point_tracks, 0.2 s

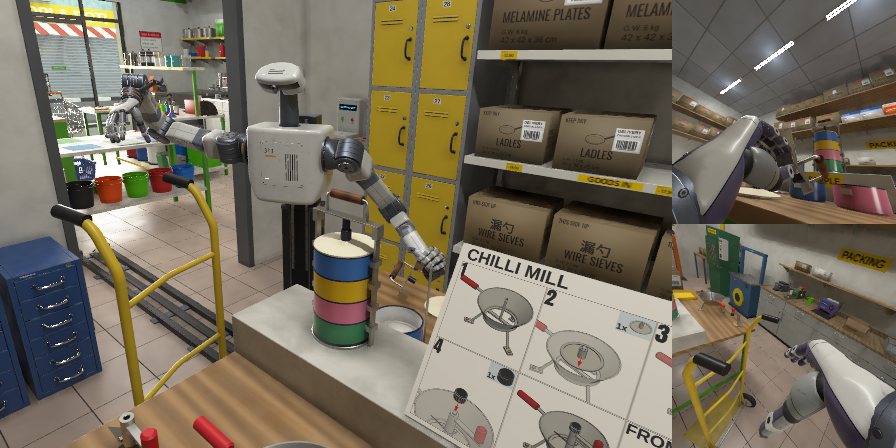R -619 -263 1315, 29 96 5, -26 13 -96, 96, tips 15 -12 123, 21 106 124, 4 106 125, -13 107 122, -28 104 102. L 261 126 1341, -61 23 -75, -40 73 55, 16, tips 15 -32 124, 21 -62 125, 4 -63 125, -12 -58 122, -28 -59 109. Base. Camera 638, 2 -94 -34
0: (121.5, 99.5, 1.308)
1: (146.6, 138.5, 1.370)
2: (119.6, 136.2, 1.259)
3: (0.015, -0.012, 0.123)
4: (0.021, 0.106, 0.124)
5: (0.004, 0.106, 0.125)
6: (-0.013, 0.107, 0.122)
7: (-0.028, 0.104, 0.102)
10: (434.8, 252.2, 1.432)
11: (415.2, 267.0, 1.351)
12: (421.1, 259.3, 1.331)
13: (0.015, -0.032, 0.124)
14: (0.021, -0.062, 0.125)
15: (0.004, -0.063, 0.125)
16: (-0.012, -0.058, 0.122)
17: (-0.028, -0.059, 0.109)
base: (0.000, 0.000, 0.000)

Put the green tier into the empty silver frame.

10: (435.0, 255.5, 1.438)
11: (417.0, 267.1, 1.351)
12: (420.9, 263.0, 1.339)
13: (0.021, -0.063, 0.111)
14: (0.020, -0.041, 0.117)
15: (0.004, -0.054, 0.121)
